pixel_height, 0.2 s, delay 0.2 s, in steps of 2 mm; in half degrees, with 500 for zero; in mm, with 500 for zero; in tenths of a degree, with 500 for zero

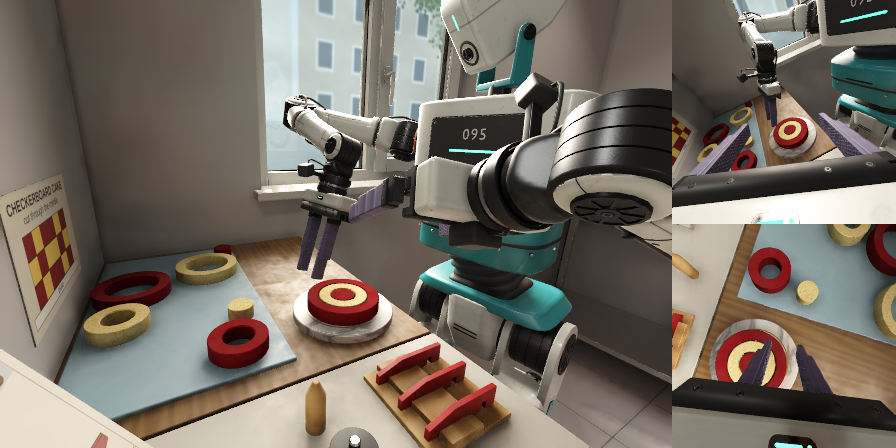R -48 268 611, -25 95 -20, -61 1 79, 46. L 95 106 413, -27 38 88, 96 19 22, 128. Base. Camera 1209, 1 26 96, 100 -2 0

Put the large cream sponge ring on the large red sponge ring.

R267260470500511501500 L403220551 B500500500
